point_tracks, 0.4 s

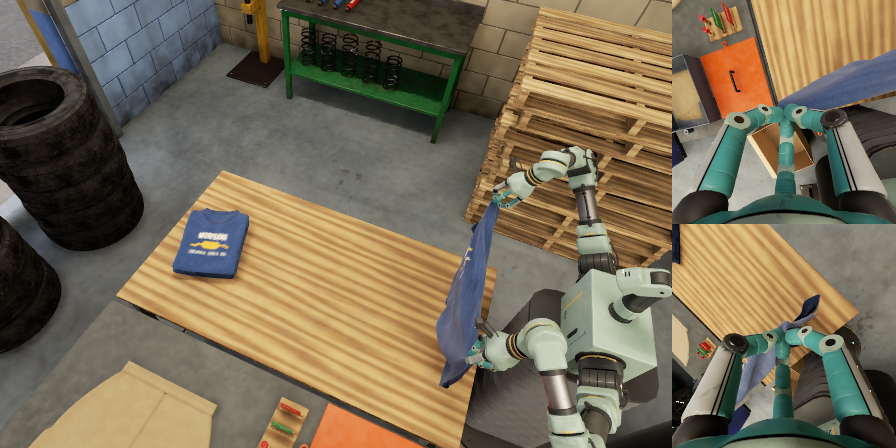R 571 -83 1457, -42 43 80, 87 45 22, 0, tips 0 -7 144, 7 6 144, -5 1 142. L 368 361 1109, -42 43 80, 19 -82 54, 1, tips 0 9 144, 4 -6 143, -9 -1 143. Base. Camera 1604, 4 -60 -80
0: (522.6, 182.5, 1.362)
1: (493.8, 198.4, 1.455)
2: (498.2, 201.0, 1.460)
3: (0.000, -0.007, 0.144)
4: (0.007, 0.006, 0.144)
5: (-0.005, 0.001, 0.142)
10: (504.5, 348.5, 1.013)
11: (471.3, 352.9, 1.115)
12: (471.2, 360.5, 1.104)
13: (0.000, 0.009, 0.144)
14: (0.004, -0.006, 0.143)
15: (-0.009, -0.001, 0.143)
base: (0.000, 0.000, 0.000)

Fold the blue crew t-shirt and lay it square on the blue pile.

0: (525.0, 178.8, 1.347)
1: (491.6, 192.6, 1.437)
2: (504.1, 200.1, 1.449)
3: (0.000, 0.020, 0.123)
4: (-0.025, -0.015, 0.111)
5: (0.026, -0.015, 0.112)
10: (507.1, 345.8, 0.999)
11: (473.2, 344.2, 1.110)
12: (473.1, 364.7, 1.080)
13: (0.000, -0.019, 0.123)
14: (-0.026, 0.015, 0.112)
15: (0.024, 0.014, 0.113)
